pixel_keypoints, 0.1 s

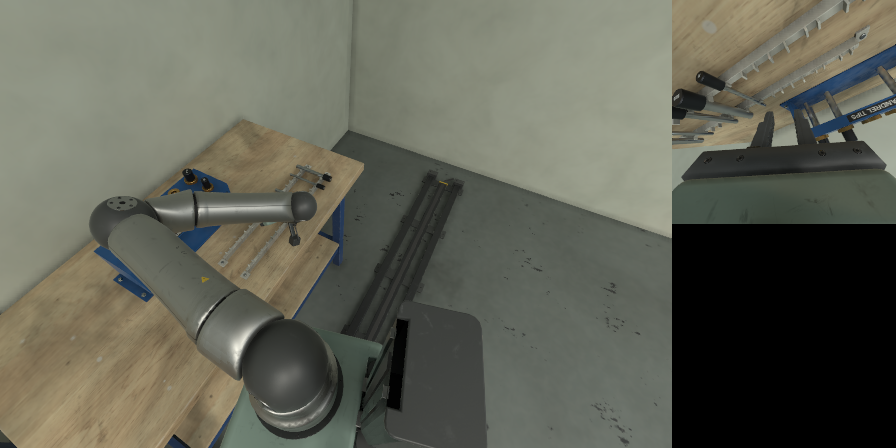R -220 -28 929, -60 7 80, -73 34 -59, 28. Base. Camera 827, 0 -60 -80

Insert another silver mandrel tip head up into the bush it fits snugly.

R459482522444480514431490515 B500500500
